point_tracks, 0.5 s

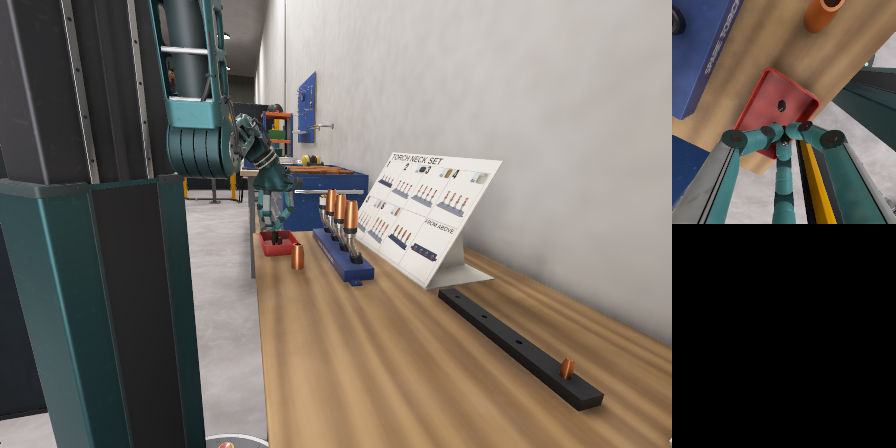R -166 1 792, -4 96 26, -93 6 -38, 6, tips 0 -10 152, 10 6 152, -11 6 152. Base. Camera 283, 4 -97 -26
0: (271.9, 178.0, 0.761)
1: (277.3, 223.2, 0.797)
2: (267.3, 223.7, 0.787)
3: (0.000, -0.010, 0.152)
4: (0.010, 0.006, 0.152)
5: (-0.011, 0.006, 0.152)
base: (0.000, 0.000, 0.000)

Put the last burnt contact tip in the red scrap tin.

0: (271.9, 185.6, 0.767)
1: (275.9, 230.2, 0.802)
2: (268.4, 230.7, 0.795)
3: (0.000, 0.003, 0.145)
4: (-0.006, -0.004, 0.142)
5: (0.005, -0.003, 0.142)
